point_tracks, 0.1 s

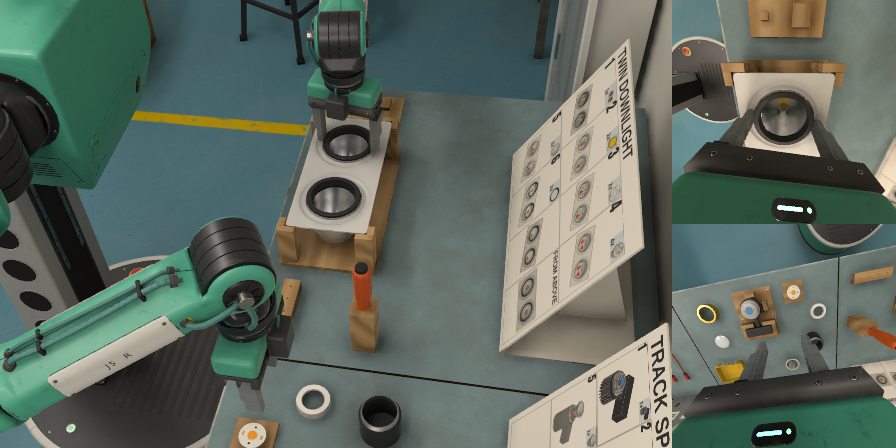R -86 178 975, 6 66 74, 19 -74 64, 50. L 21 -145 1438, 7 67 74, 93 23 -29, 84. Base. Camera 1868, -6 -67 -74
0: (244.7, 317.3, 0.885)
1: (252.0, 405.4, 0.952)
2: (267.2, 353.0, 0.997)
10: (343.0, 80.4, 1.349)
11: (376.6, 142.9, 1.423)
12: (318.6, 130.7, 1.453)
base: (0.000, 0.000, 0.000)

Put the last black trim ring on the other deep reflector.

0: (244.8, 317.2, 0.885)
1: (252.0, 405.3, 0.952)
2: (267.3, 352.9, 0.997)
10: (342.8, 80.5, 1.348)
11: (380.9, 144.0, 1.420)
12: (313.9, 129.8, 1.455)
